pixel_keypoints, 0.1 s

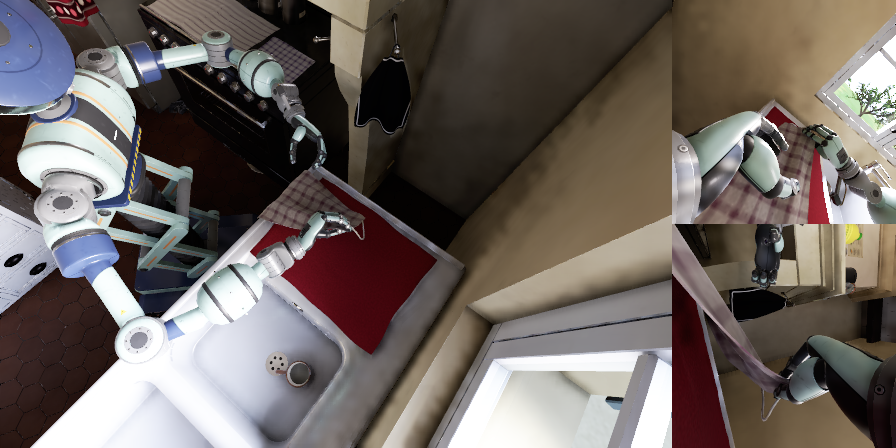R 24 7 881, 91 6 41, 18 -95 -25, 0, tips 16 39 125, 22 52 126, 3 49 125, -12 47 122. L -92 -183 928, -22 97 -9, -97 -22 -7, 46, tips 15 -16 124, 21 -78 125, 4 -78 125, -13 -78 122. Camera 1842, 4 -41 -91

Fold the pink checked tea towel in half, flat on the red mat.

R473497496510513505513500503t503535482i497478489m501493496 L472343509450395514472404513t500500500i500500500m500500500r500500500
